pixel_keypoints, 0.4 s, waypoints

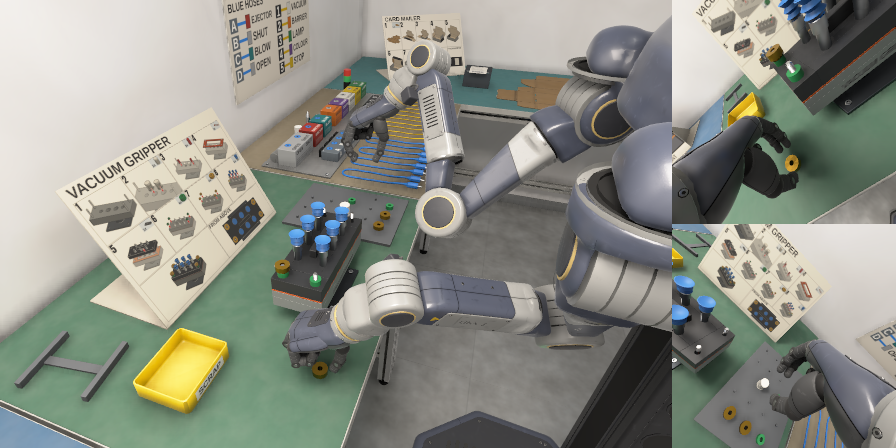R 66 -154 947, -1 82 57, -98 -12 16, 32, tips 15 23 124, 24 70 125, 7 70 126, -10 40 66, -21 39 60. L -27 222 688, 0 82 58, 92 23 -33, 37, tips 15 -21 124, 24 -72 125, 6 -72 126, -10 -40 66, -21 -39 60. Base. Camera 1411, 0 -82 -57

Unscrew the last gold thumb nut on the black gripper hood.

R531319500537399501518395500t499501500i500500500m500500500r500500500l500500500 L468532419486638416455612437t500500500i500500500m500500500r500500500l500500500 B500500500
